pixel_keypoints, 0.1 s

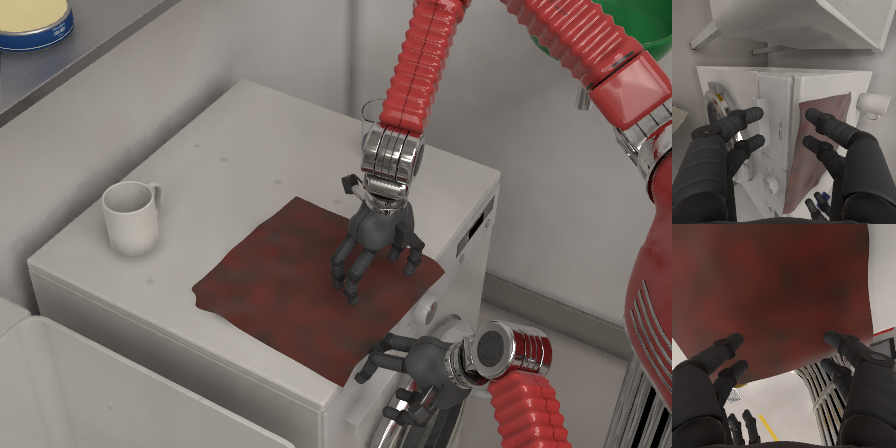R 57 77 1521, -8 73 68, 79 -37 49, 89, tips 18 -53 146, 18 52 147, -18 53 147, -18 -53 147. L 66 221 1396, -61 28 74, -60 -77 -20, 46, tips 18 31 147, 18 -31 147, -18 -31 147, -18 31 147. Camera 1973, 1 -74 -67

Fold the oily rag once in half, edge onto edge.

R553476503506574509574548501t500496500i500504500m500504500r500496500 L607716500531710500562767500t500500500i500500500m500500500r500499500
